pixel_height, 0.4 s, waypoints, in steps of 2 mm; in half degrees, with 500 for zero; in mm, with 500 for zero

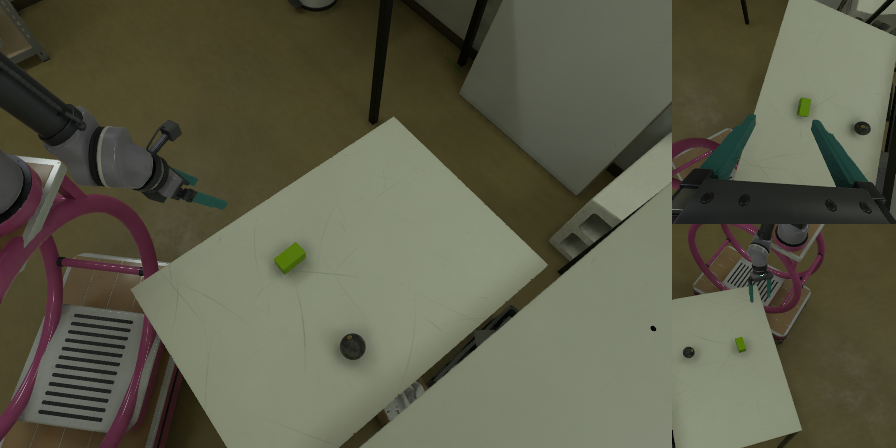R -259 794 447, 37 89 26, 75 -12 -66, 80. Camera 1828, 0 90 43, 100 0 0

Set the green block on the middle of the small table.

R252231449519506493500
